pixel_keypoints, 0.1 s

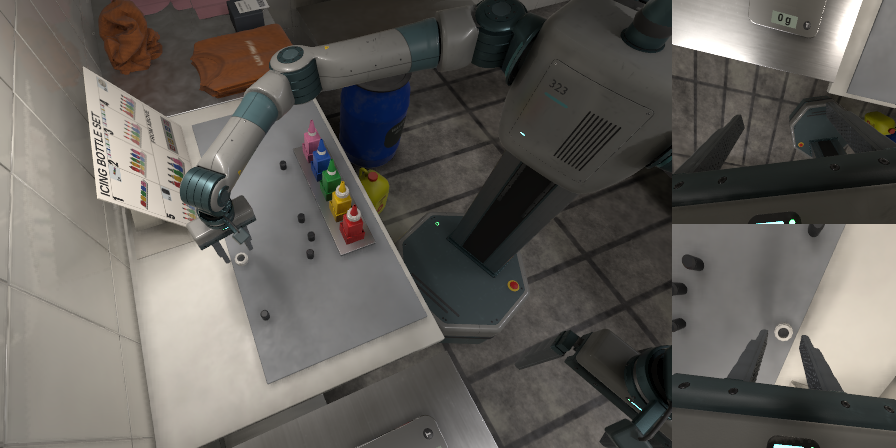R -240 65 886, -2 49 87, -82 49 -29, 50. L 333 251 529, -2 49 87, -69 -64 35, 128. Base. Camera 876, 2 -49 -87

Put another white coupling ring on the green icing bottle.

R390505505414530505388551505 L785747500 B500500500
